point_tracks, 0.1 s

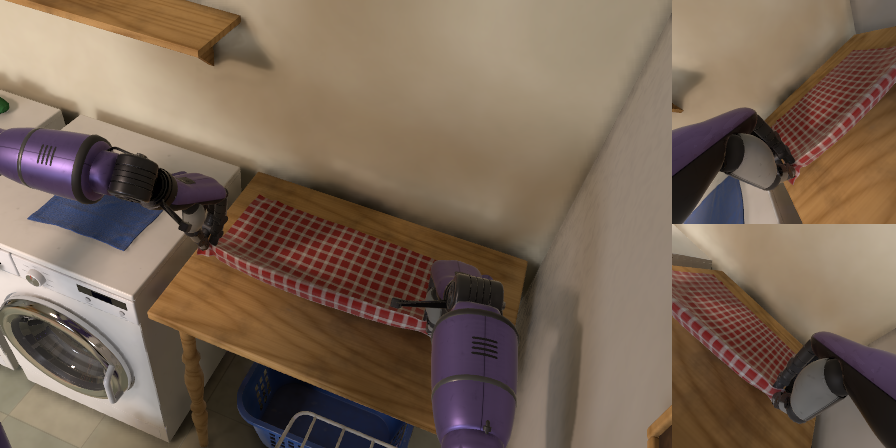R 226 225 1358, -8 68 73, 20 -71 68, 0, tips 26 63 216, 36 87 219, 7 83 218, -22 88 213, -48 91 191. L -327 39 1472, -8 69 72, -55 58 -61, 0, tips 27 -71 218, 37 -93 220, 7 -89 220, -22 -89 213, -48 -92 191. Camera 1222, 9 -70 -70
0: (443.3, 288.8, 1.270)
1: (431.6, 322.8, 1.351)
2: (432.4, 315.8, 1.365)
3: (0.026, 0.063, 0.216)
4: (0.036, 0.087, 0.219)
5: (0.007, 0.083, 0.218)
6: (-0.022, 0.088, 0.213)
7: (-0.048, 0.091, 0.191)
10: (201.6, 204.5, 1.386)
11: (203.2, 240.6, 1.466)
12: (208.5, 235.9, 1.479)
13: (0.027, -0.071, 0.218)
14: (0.037, -0.093, 0.220)
15: (0.007, -0.089, 0.220)
16: (-0.022, -0.089, 0.213)
17: (-0.048, -0.092, 0.191)

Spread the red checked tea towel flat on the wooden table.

0: (438.5, 300.5, 1.280)
1: (426.9, 338.0, 1.351)
2: (427.5, 331.4, 1.366)
3: (0.029, 0.080, 0.210)
4: (0.036, 0.073, 0.214)
5: (0.007, 0.082, 0.216)
7: (-0.048, 0.092, 0.191)
10: (199.8, 216.3, 1.393)
11: (198.2, 253.9, 1.465)
12: (203.7, 249.7, 1.479)
13: (0.029, -0.097, 0.208)
14: (0.036, -0.078, 0.214)
15: (0.008, -0.081, 0.216)
